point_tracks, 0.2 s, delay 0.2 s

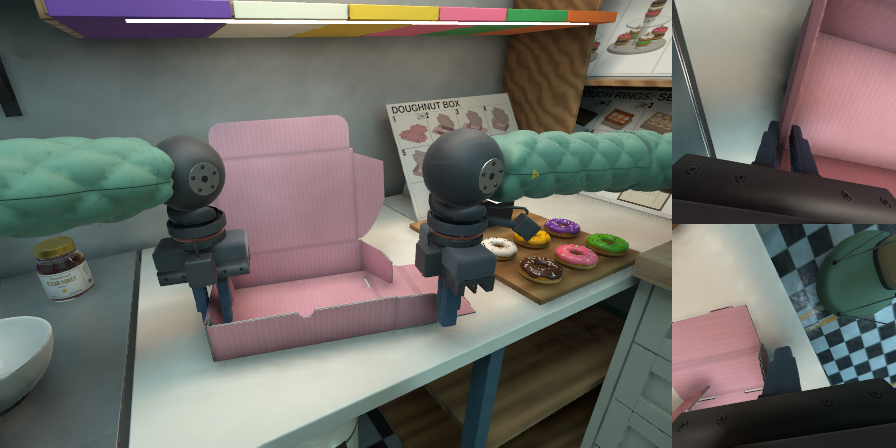R 153 126 486, 5 91 41, 20 39 -90, 0. L -168 130 502, 4 91 40, 98 -12 17, 16. Base. Camera 354, -4 -91 -40
0: (453.9, 236.4, 0.437)
1: (442.5, 310.0, 0.495)
2: (449.5, 319.1, 0.477)
10: (200.2, 239.0, 0.454)
11: (230.0, 312.4, 0.505)
12: (203.7, 316.6, 0.499)
base: (0.000, 0.000, 0.000)

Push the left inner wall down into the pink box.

0: (453.8, 236.6, 0.438)
1: (442.3, 310.1, 0.496)
2: (449.4, 319.2, 0.477)
10: (199.8, 239.3, 0.454)
11: (226.7, 313.1, 0.505)
12: (206.3, 316.4, 0.500)
